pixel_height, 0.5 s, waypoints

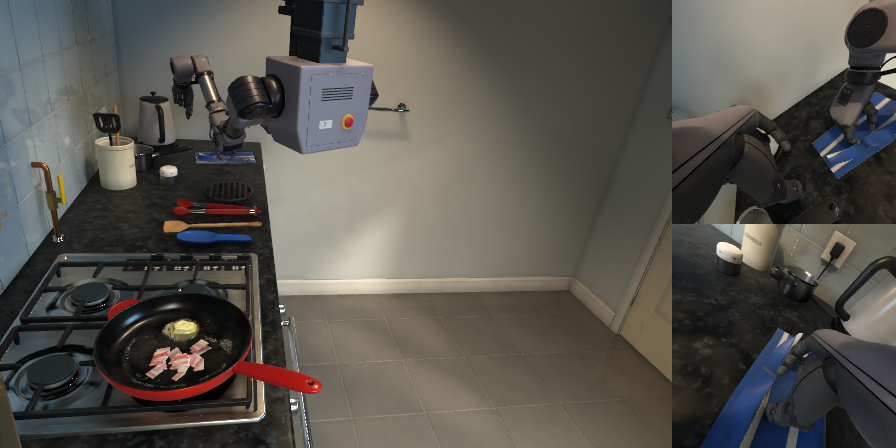R -414 683 1990, 6 99 -13, -95 2 -31, 22, tips 15 20 124, 23 72 126, 5 43 74, -11 40 66, -27 38 59. L -541 485 1886, 0 100 0, 25 0 -97, 25, tips 15 -19 124, 23 -74 126, 5 -43 74, -11 -40 66, -27 -38 59. Base. Camera 695, 4 43 90, 100 -10 0

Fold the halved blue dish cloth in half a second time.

R225157006500500499478t501522496i498480495m500500495r500500495l500500495 L187113210500500500501t501500500i500501500m500500500r500500500l500500500 B500500500
